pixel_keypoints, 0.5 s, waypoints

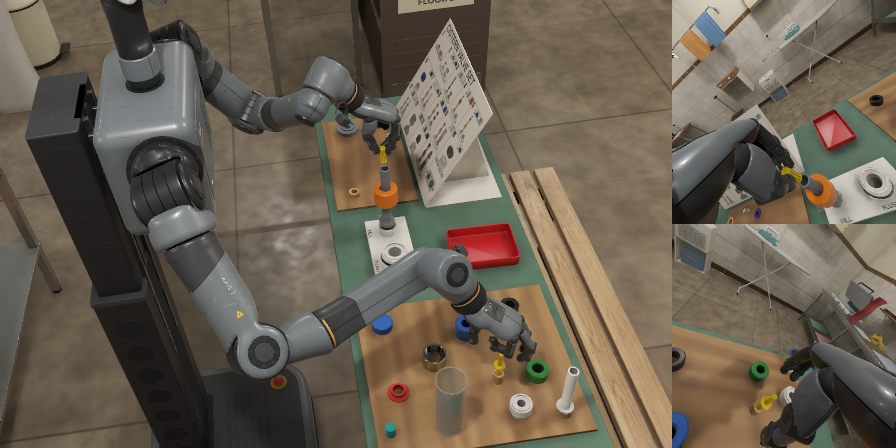R 306 227 1435, 6 70 71, 93 22 -29, 74, tips 17 1 124, 28 92 125, 6 92 125, -13 40 66. L 100 -165 1639, 7 70 71, -95 26 -16, 5, tips 17 -34 123, 24 -58 125, 6 -54 125, -14 -43 56. Base. Camera 1310, -8 -71 -70

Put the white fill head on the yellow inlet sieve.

R690690480658730486709764475t500500500i500500500m500501500r500501499 L543316500542385500550383500t501494498i500506498m500503498r500500501 B500500500
